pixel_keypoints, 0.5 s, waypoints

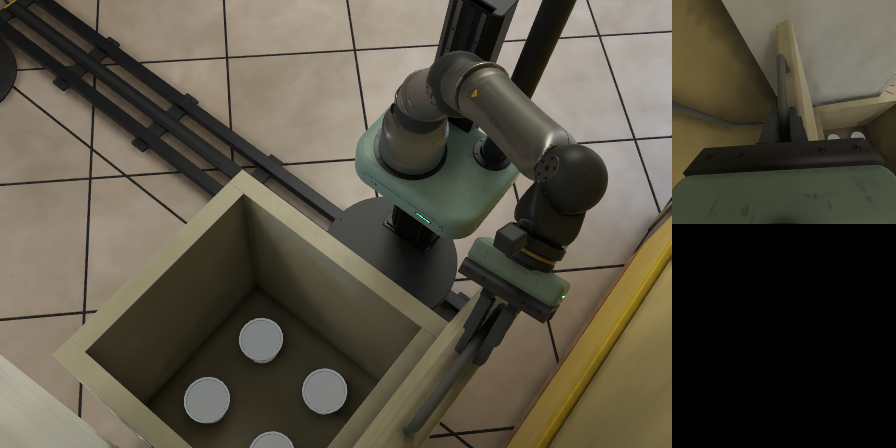R 160 146 858, -44 87 22, -77 -49 40, 14. Camera 2284, 4 -45 -89

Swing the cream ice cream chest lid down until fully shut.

R649515514610658515589638513
